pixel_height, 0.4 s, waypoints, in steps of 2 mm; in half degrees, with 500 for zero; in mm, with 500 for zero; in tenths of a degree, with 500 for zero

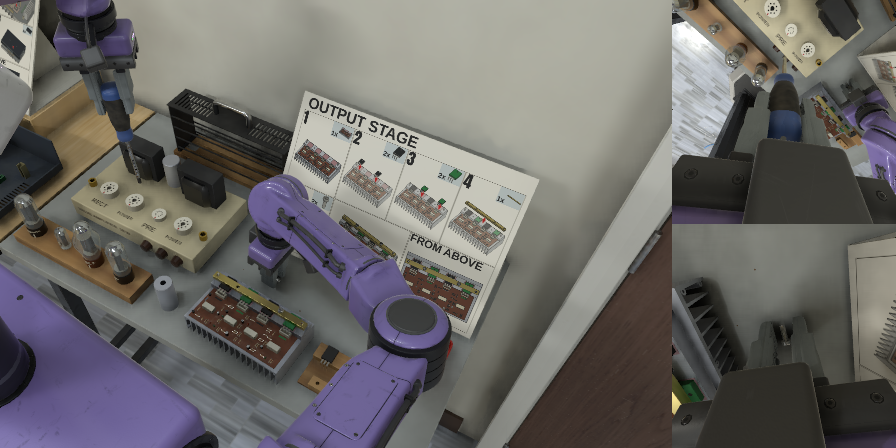R -77 894 635, -8 100 5, 54 0 84, 18. L -302 567 705, 1 100 0, 99 -1 12, 29. Base. Camera 1709, 3 76 65, 100 -4 0

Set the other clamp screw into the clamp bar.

R275274409534500552500 L115102571500500500471 B500500500
